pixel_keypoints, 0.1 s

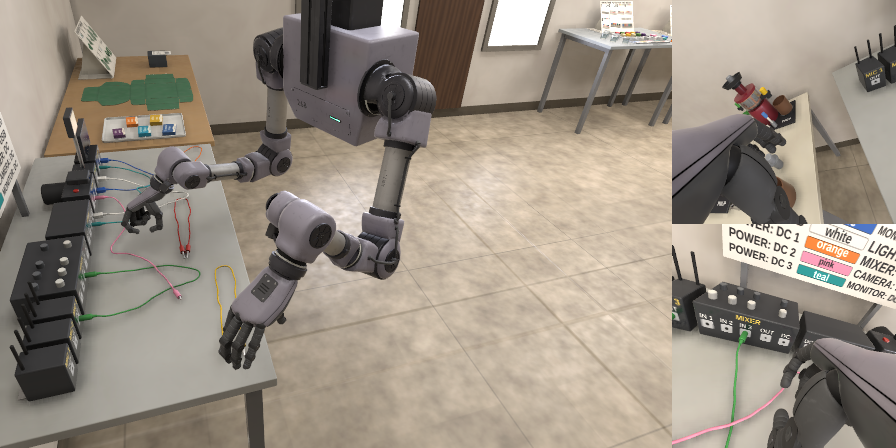R -544 26 1321, 3 95 30, -100 5 -5, 14, tips 15 26 108, 23 67 110, 5 43 74, -11 40 66, -27 38 59. L -143 196 816, -6 82 57, 71 -36 60, 96, tips 15 12 123, 26 -106 124, 5 -106 125, -16 -106 122, -40 -102 103. Base. Camera 897, 6 -82 -57

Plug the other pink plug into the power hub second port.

R304453503317514501305515499t500500500i500500500m500500500r500500500l500500500 L416588500t500500500i500500500m500500500l500500500 B500500500
